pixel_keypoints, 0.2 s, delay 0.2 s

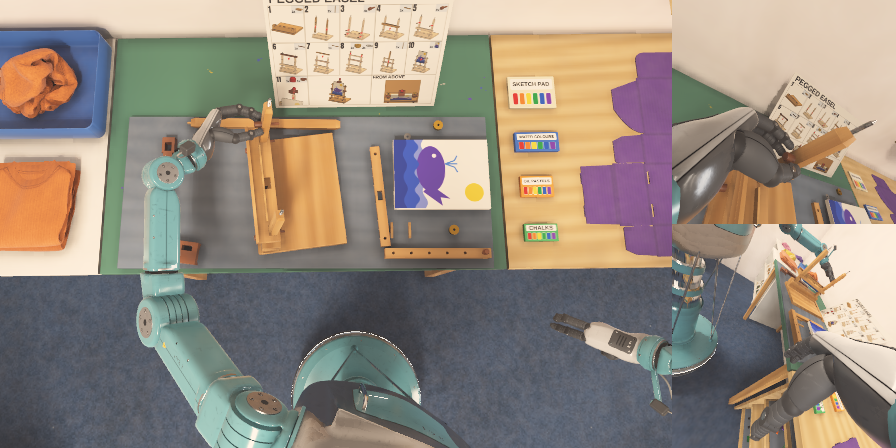R 527 245 989, -1 18 98, -86 -51 9, 96, tips 15 -12 123, 21 106 124, 4 106 125. L -172 -213 986, 95 -9 29, 21 89 -41, 22, tips 15 -29 124, 24 -65 125, 6 -66 124. Base. Camera 1154, 0 -18 -98

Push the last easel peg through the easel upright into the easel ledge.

R775674500 L351355486411366487408339489t500500500i500500500m500500501 B500500500
